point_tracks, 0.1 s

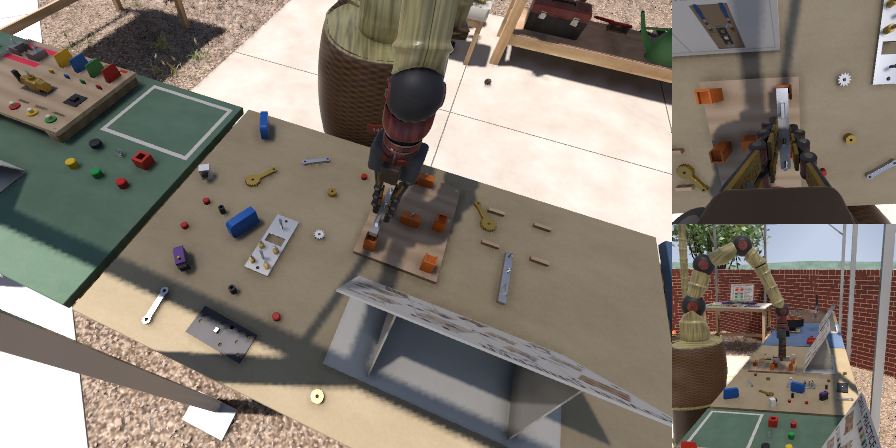R 102 -36 708, -4 55 83, -92 -35 19, 15. Base. Camera 1501, 4 -55 -83
0: (393.3, 167.5, 0.608)
1: (390.6, 209.1, 0.704)
2: (375.1, 203.6, 0.711)
base: (0.000, 0.000, 0.000)

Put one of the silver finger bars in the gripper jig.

0: (391.4, 170.8, 0.616)
1: (387.5, 210.8, 0.713)
2: (375.7, 206.7, 0.718)
